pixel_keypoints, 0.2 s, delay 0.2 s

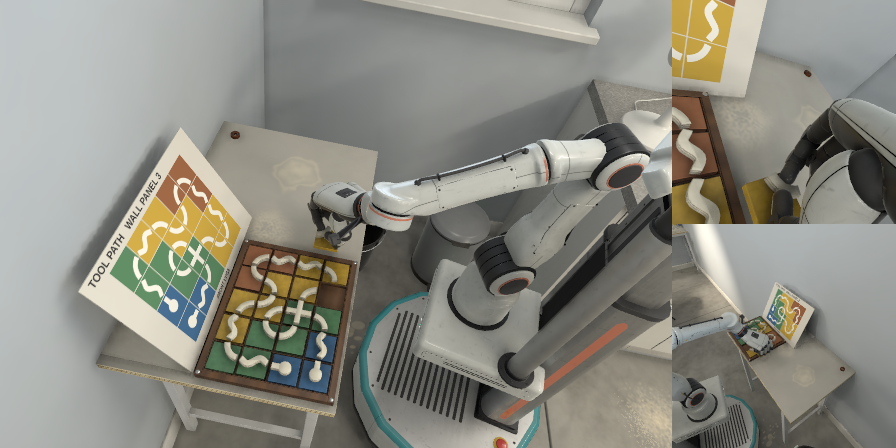R -27 24 1105, -16 57 81, -55 -73 41, 0, tips 24 51 154, 26 80 156, 9 63 89, -14 60 80, -31 59 72. Base. Camera 930, 11 -63 -77

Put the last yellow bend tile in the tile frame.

R500528444494575448490566448t501506498i501493497m500500501r500500500l501500500 B500500500
